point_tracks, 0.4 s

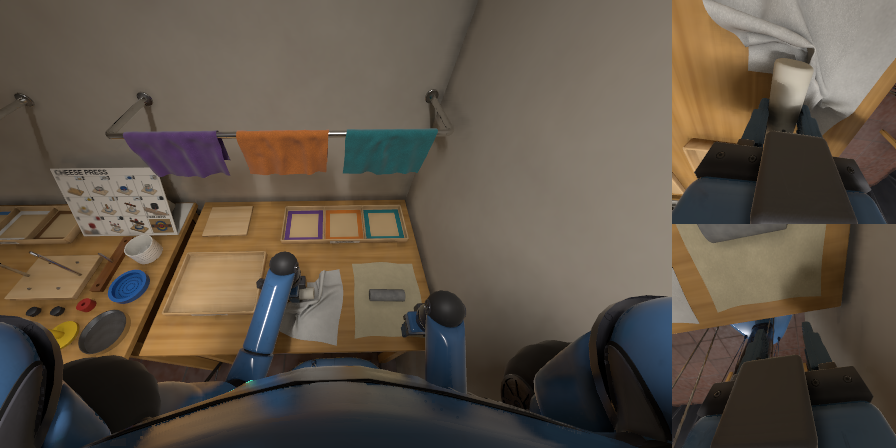R 229 312 657, 0 59 80, 100 -2 2, 50. L -143 247 807, 0 59 80, 2 80 -59, 42. Base. Camera 857, 0 -59 -80
0: (427.3, 319.8, 0.561)
1: (401.7, 330.5, 0.657)
2: (425.5, 329.7, 0.658)
10: (289.4, 278.6, 0.711)
11: (294.2, 300.6, 0.789)
12: (295.7, 283.6, 0.826)
base: (0.000, 0.000, 0.000)

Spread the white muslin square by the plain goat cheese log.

0: (427.3, 319.8, 0.561)
1: (401.7, 330.4, 0.656)
2: (425.5, 329.7, 0.658)
10: (281.8, 275.7, 0.690)
11: (287.6, 297.5, 0.770)
12: (289.2, 282.4, 0.802)
